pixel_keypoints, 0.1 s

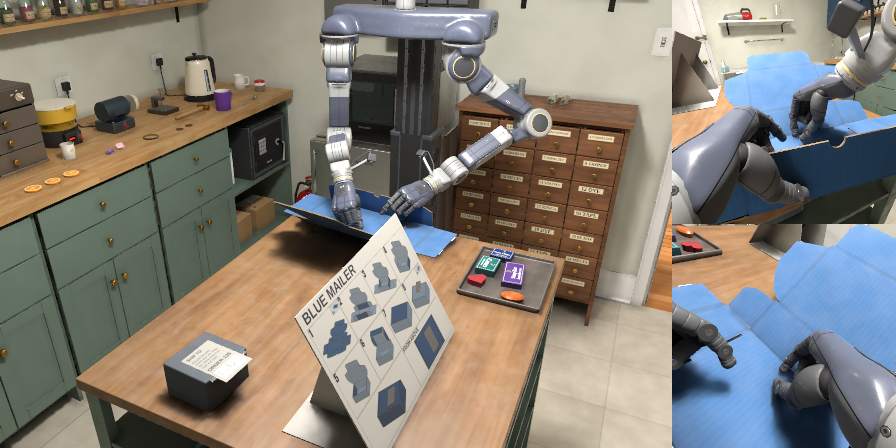R 72 8 1738, 35 87 35, -18 44 -88, 0, tips 16 40 123, 15 66 126, 6 44 72, -10 40 64, -22 40 58. L 159 -38 1756, -66 64 39, 48 -3 87, 49, tips 17 3 124, 16 -79 126, 6 -44 74, -10 -40 66, -22 -39 60. Base. Camera 1685, -2 -89 -45

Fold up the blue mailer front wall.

R511459508526506513524514508t497485503i501493500m500500501r500500501l500500501 L578443494553482490545483496t498466498m500500499r500500499l500500500 B500500500
